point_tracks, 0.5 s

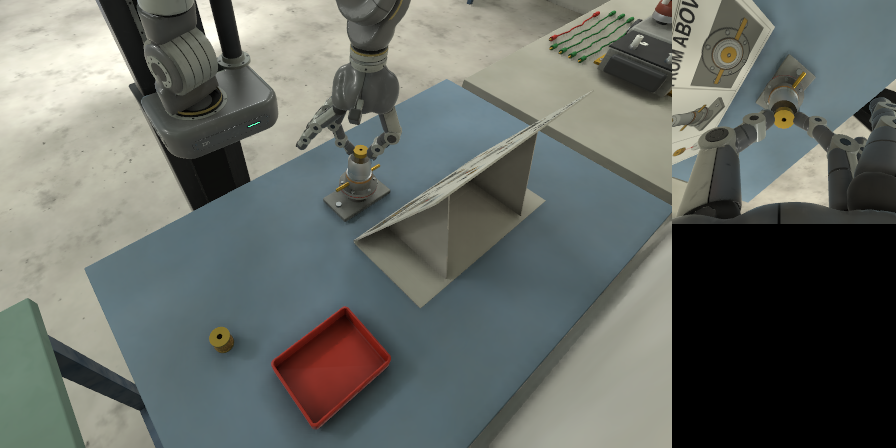R 50 -153 717, -1 60 80, -96 -24 17, 23, tips 0 -24 176, 30 114 165, 0 22 178, -30 114 166. Camera 631, 1 -60 -80
0: (364.5, 92.4, 0.621)
1: (370.7, 148.2, 0.714)
2: (349.7, 143.9, 0.721)
3: (0.000, -0.024, 0.176)
4: (0.030, 0.114, 0.165)
5: (0.000, 0.022, 0.178)
6: (-0.030, 0.114, 0.166)

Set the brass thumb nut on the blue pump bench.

0: (364.6, 92.3, 0.621)
1: (367.2, 146.9, 0.716)
2: (353.2, 145.2, 0.719)
3: (0.000, -0.017, 0.174)
4: (0.030, 0.099, 0.174)
5: (0.000, 0.010, 0.174)
6: (-0.030, 0.100, 0.174)
